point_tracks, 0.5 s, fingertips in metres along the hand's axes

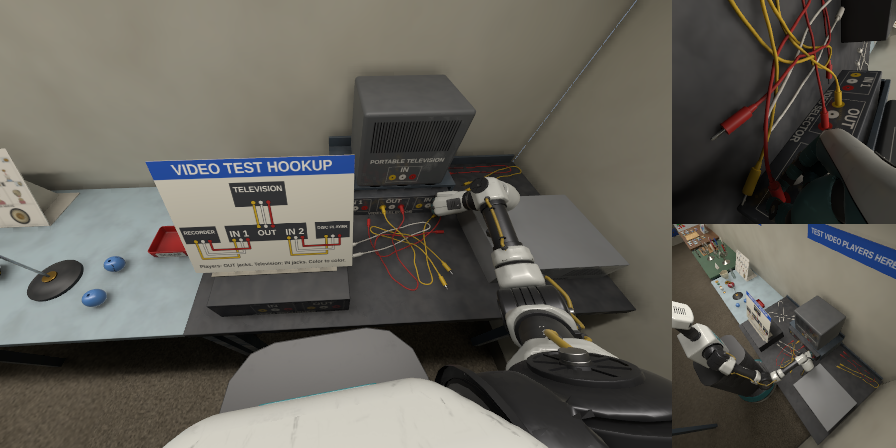R 374 -61 817, 15 -12 98, -96 20 17, 0, tips 18 36 123, 16 58 126, 7 45 63, -10 43 55, -22 42 51. Base. Head -9 52. Camera 661, 0 -60 -80
0: (449.0, 208.1, 0.699)
1: (440.3, 205.7, 0.815)
2: (434.6, 206.8, 0.819)
3 thumb: (0.018, 0.036, 0.123)
4 index: (0.016, 0.058, 0.126)
5 middle: (0.007, 0.045, 0.063)
6 ring: (-0.010, 0.043, 0.055)
7 little: (-0.022, 0.042, 0.051)
base: (0.000, 0.000, 0.000)
head: (-0.151, 0.900)

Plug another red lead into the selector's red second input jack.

0: (449.1, 208.7, 0.698)
1: (440.4, 205.9, 0.814)
2: (434.7, 207.1, 0.817)
3 thumb: (0.017, 0.052, 0.118)
4 index: (0.019, 0.040, 0.118)
6 ring: (-0.010, 0.043, 0.056)
7 little: (-0.021, 0.042, 0.051)
